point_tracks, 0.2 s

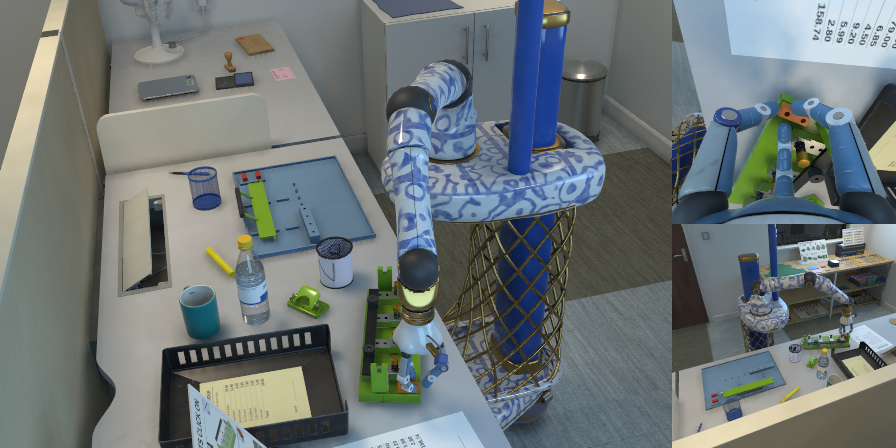R 156 299 1469, 5 88 48, -99 -3 15, 21, tips 0 -15 146, 15 9 146, -20 12 146. Base. Camera 1106, -6 -84 -54
0: (416.9, 328.8, 1.411)
1: (427.5, 380.3, 1.466)
2: (405.8, 379.0, 1.472)
3: (0.000, -0.015, 0.146)
4: (0.015, 0.009, 0.146)
5: (-0.020, 0.012, 0.146)
base: (0.000, 0.000, 0.000)

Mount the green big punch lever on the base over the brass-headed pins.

0: (417.0, 326.0, 1.408)
1: (427.8, 377.7, 1.463)
2: (405.9, 376.4, 1.469)
3: (0.000, -0.018, 0.146)
4: (0.016, 0.009, 0.146)
5: (-0.017, 0.010, 0.146)
